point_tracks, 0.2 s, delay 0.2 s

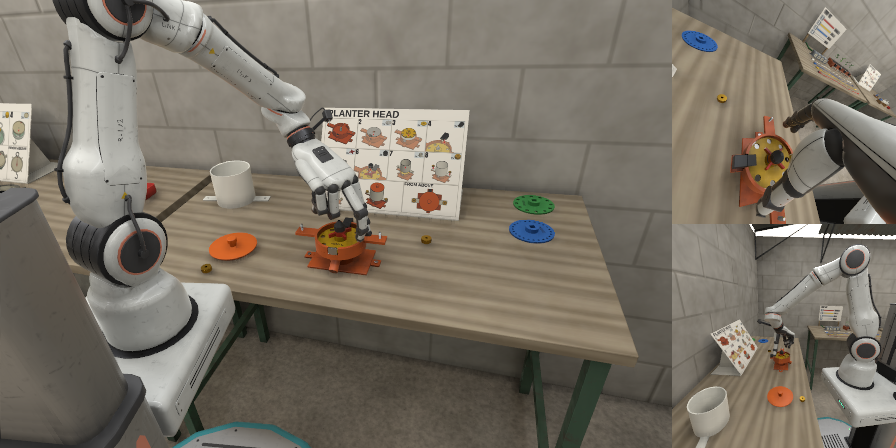R 7 -12 1003, 7 85 52, 67 35 -66, 136, tips 22 -16 175, 33 147 177, 9 148 178, -14 57 94, -31 56 85. Base. Camera 627, -7 -85 -52
0: (334.0, 171.4, 0.940)
1: (316.5, 207.3, 1.054)
2: (361.4, 229.7, 0.951)
3: (0.022, -0.016, 0.175)
4: (0.033, 0.147, 0.177)
5: (0.009, 0.148, 0.178)
6: (-0.014, 0.057, 0.094)
7: (-0.031, 0.056, 0.085)
base: (0.000, 0.000, 0.000)

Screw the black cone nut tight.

0: (333.9, 172.4, 0.940)
1: (319.2, 209.9, 1.047)
2: (358.2, 229.1, 0.957)
3: (0.022, 0.001, 0.177)
4: (0.033, 0.135, 0.178)
5: (0.009, 0.136, 0.178)
7: (-0.030, 0.056, 0.084)
